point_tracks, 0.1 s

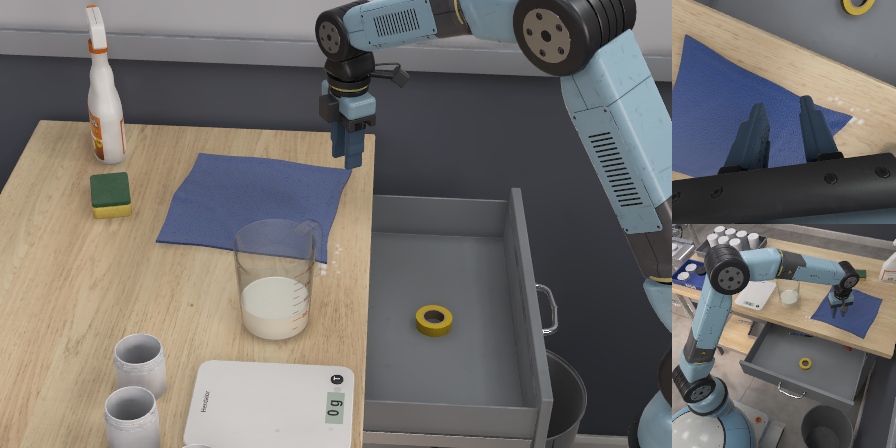R 18 -114 1846, -2 82 57, 49 50 -71, 32. Camera 1990, 2 -82 -57
0: (347.5, 89.2, 1.777)
1: (338.2, 146.8, 1.864)
2: (353.7, 161.2, 1.827)

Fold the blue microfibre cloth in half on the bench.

0: (345.1, 87.2, 1.834)
1: (335.9, 143.3, 1.920)
2: (351.6, 157.1, 1.884)
